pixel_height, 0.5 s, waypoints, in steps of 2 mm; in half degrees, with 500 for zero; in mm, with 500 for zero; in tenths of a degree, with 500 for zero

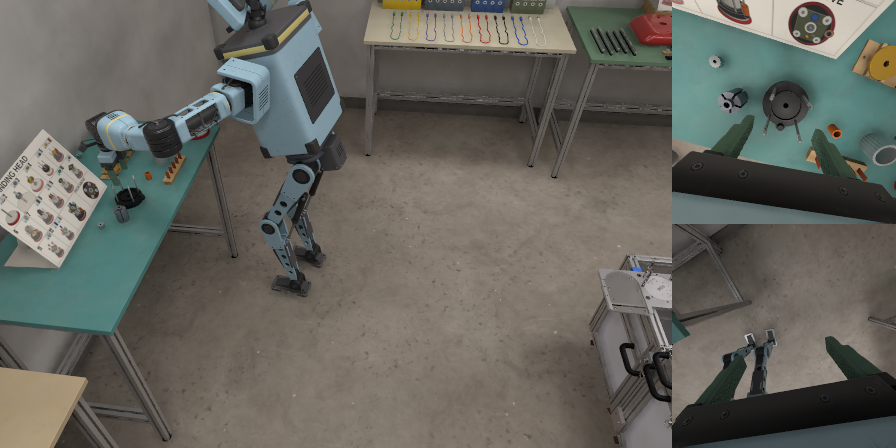R -423 1115 2234, 0 100 -1, 34 1 94, 110. L -798 1160 1470, 1 100 0, 2 0 100, 80. Base. Camera 2107, -1 70 72, 100 2 0

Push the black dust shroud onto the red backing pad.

L126192427499501500500
